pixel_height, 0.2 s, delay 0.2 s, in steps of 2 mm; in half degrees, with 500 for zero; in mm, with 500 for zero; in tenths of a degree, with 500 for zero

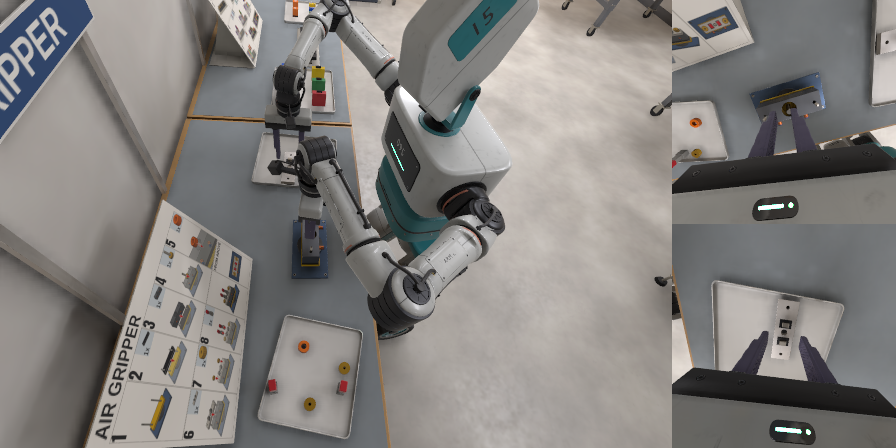R -73 745 760, 0 100 0, -100 0 0, 58. L 7 690 446, 0 100 0, 9 0 100, 26. Base. Camera 1676, 9 83 56, 99 -10 0

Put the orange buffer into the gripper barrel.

R288154466 L308263493500462500515 B500500500
